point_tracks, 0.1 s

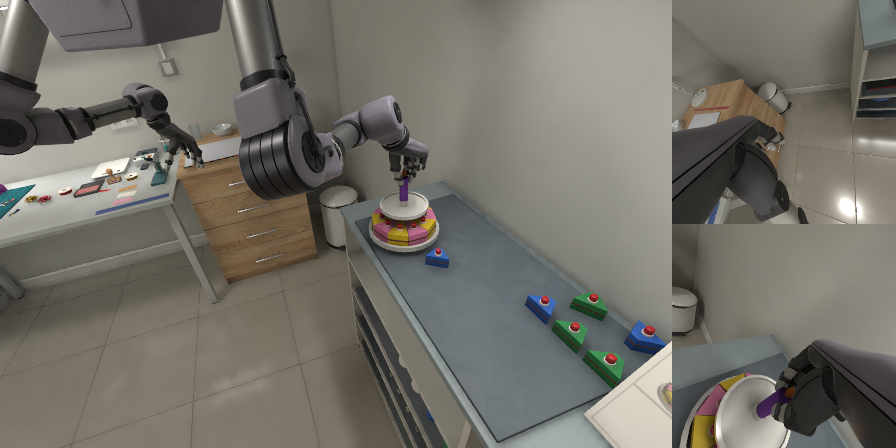R 177 -118 838, 11 80 59, 68 -49 55, 14, tips 13 32 124, 22 61 125, 5 61 125, -12 42 57, -28 39 51. L -486 -186 1022, -9 94 34, -51 25 -82, 96, tips 15 12 123, 26 -105 124, 5 -106 125, -16 -106 122, -40 -102 103. Base. Camera 604, -11 -81 -58
0: (403.2, 133.9, 0.767)
1: (398.7, 180.7, 0.829)
2: (406.0, 175.4, 0.847)
3: (0.013, 0.032, 0.124)
4: (0.022, 0.061, 0.125)
5: (0.005, 0.061, 0.125)
6: (-0.012, 0.042, 0.057)
7: (-0.028, 0.039, 0.051)
10: (180.5, 125.9, 0.981)
11: (166.2, 166.8, 0.974)
12: (199.0, 163.2, 1.069)
13: (0.015, 0.012, 0.123)
14: (0.026, -0.105, 0.124)
15: (0.005, -0.106, 0.125)
16: (-0.016, -0.106, 0.122)
17: (-0.040, -0.102, 0.103)
base: (0.000, 0.000, 0.000)

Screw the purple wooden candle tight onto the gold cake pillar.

0: (402.9, 133.9, 0.769)
1: (399.5, 179.5, 0.834)
2: (405.2, 176.8, 0.843)
3: (0.020, 0.068, 0.106)
4: (0.020, 0.044, 0.118)
5: (0.005, 0.043, 0.116)
6: (-0.012, 0.042, 0.056)
7: (-0.027, 0.040, 0.051)
